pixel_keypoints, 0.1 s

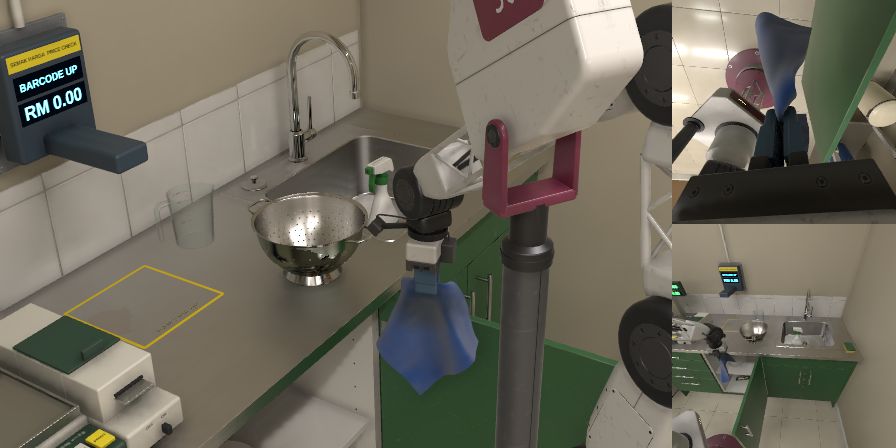R 162 107 1669, 3 89 46, 33 -44 83, 5. Camera 1909, -4 -89 -46

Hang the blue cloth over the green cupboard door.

R618514506616606508619598505
